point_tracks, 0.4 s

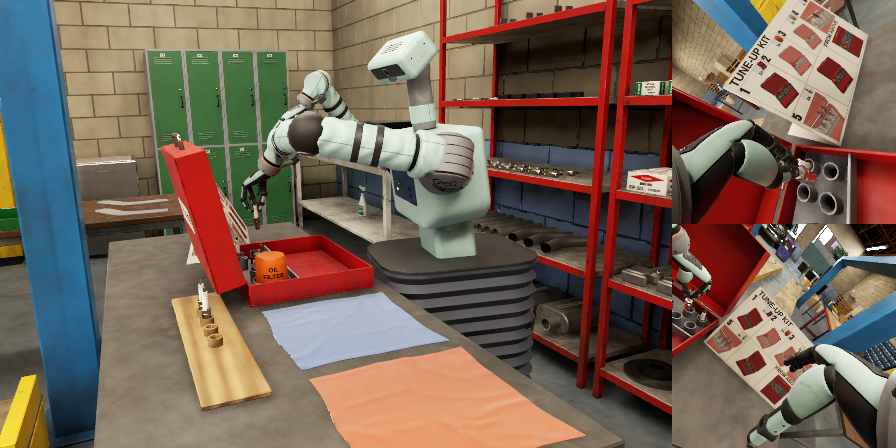R -146 -276 1738, 3 98 22, -98 7 -17, 81, tips 13 -10 103, 18 89 104, 3 90 105. L -221 -45 1479, 4 98 21, 95 3 -31, 0, tips 13 -32 104, 18 -41 105, 3 -48 106. Base. Camera 448, -3 -97 -22
0: (288.6, 101.1, 1.712)
1: (305.7, 138.0, 1.747)
2: (275.1, 139.3, 1.730)
3: (0.013, -0.010, 0.103)
4: (0.018, 0.089, 0.104)
5: (0.003, 0.090, 0.105)
10: (252.4, 163.6, 1.453)
11: (258.8, 206.7, 1.475)
12: (252.3, 206.6, 1.482)
13: (0.013, -0.032, 0.104)
14: (0.018, -0.041, 0.105)
15: (0.003, -0.048, 0.106)
base: (0.000, 0.000, 0.000)

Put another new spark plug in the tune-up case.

10: (250.6, 174.6, 1.476)
11: (256.5, 217.0, 1.499)
12: (250.2, 216.7, 1.505)
13: (0.010, -0.041, 0.101)
14: (0.018, -0.039, 0.104)
15: (0.004, -0.038, 0.101)
